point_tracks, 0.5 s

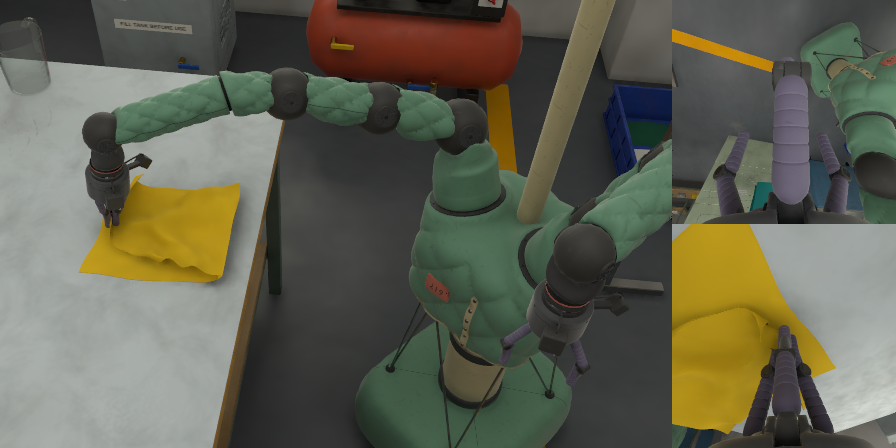R -467 -8 1591, -16 66 74, -98 -18 -5, 4. L 311 202 1165, -4 68 74, -64 -58 50, 102. Camera 2027, 4 -68 -73
0: (107.0, 178.8, 1.503)
1: (116.4, 220.2, 1.592)
2: (104.6, 218.1, 1.590)
10: (558.9, 309.0, 1.077)
11: (508.6, 329.7, 1.196)
12: (570.7, 383.2, 1.135)

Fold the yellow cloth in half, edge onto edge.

0: (107.2, 179.0, 1.502)
1: (124.0, 221.7, 1.592)
2: (97.3, 217.0, 1.589)
10: (558.9, 309.0, 1.077)
11: (508.6, 329.6, 1.196)
12: (570.7, 383.1, 1.135)
